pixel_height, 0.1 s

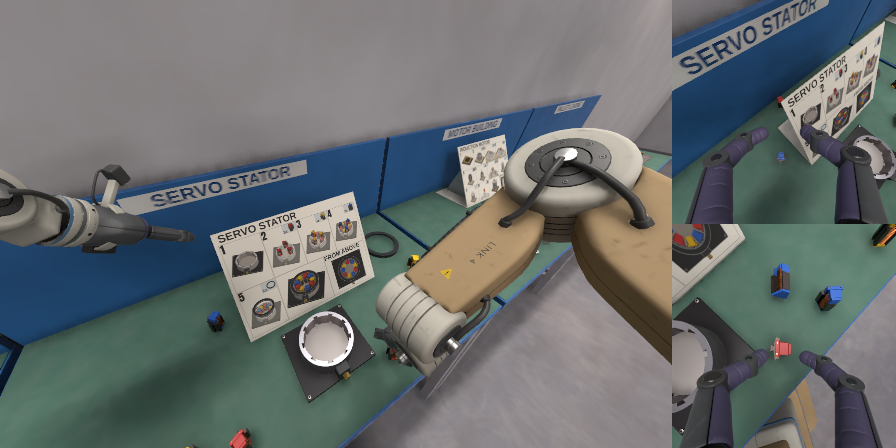R 148 516 245, 12 91 41, 95 0 -30, 36, tips 0 -26 146, 0 26 147. L -309 276 330, 10 71 69, 99 0 -15, 36, tips 0 27 146, 0 -26 147. Base. Head -1 37. Camera 611, 0 60 80, 100 0 0

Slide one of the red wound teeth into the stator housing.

R400342090502499499501t500500500i500500500 L173235336i500499500 B500500500
